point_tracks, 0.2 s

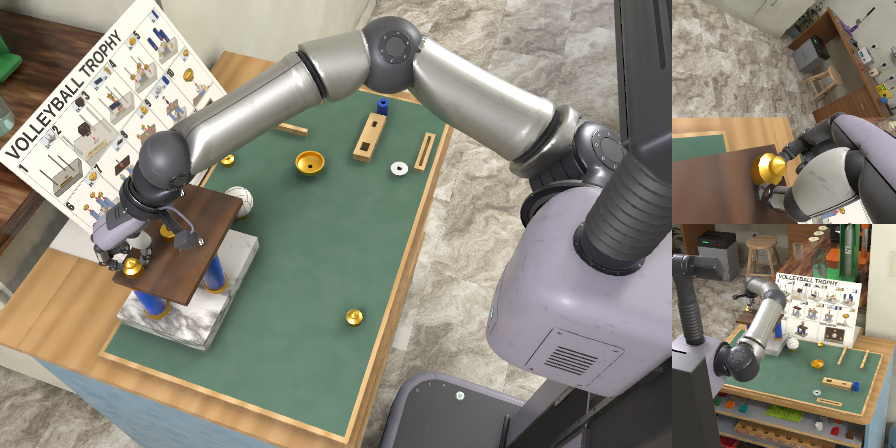R -288 55 799, 0 57 82, -96 23 -15, 10, tips 11 24 104, 12 57 105, 6 38 58, -9 35 52. Base. Camera 866, -1 -56 -83
0: (102.2, 212.7, 0.700)
1: (142.2, 259.4, 0.801)
2: (120.5, 264.5, 0.797)
3: (0.011, 0.024, 0.104)
4: (0.012, 0.057, 0.105)
5: (0.006, 0.038, 0.058)
6: (-0.009, 0.035, 0.052)
base: (0.000, 0.000, 0.000)

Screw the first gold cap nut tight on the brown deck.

0: (101.8, 214.3, 0.698)
1: (144.3, 260.3, 0.800)
2: (117.8, 266.6, 0.794)
3: (0.006, 0.020, 0.104)
4: (0.018, 0.061, 0.105)
5: (0.006, 0.038, 0.057)
6: (-0.009, 0.035, 0.053)
base: (0.000, 0.000, 0.001)
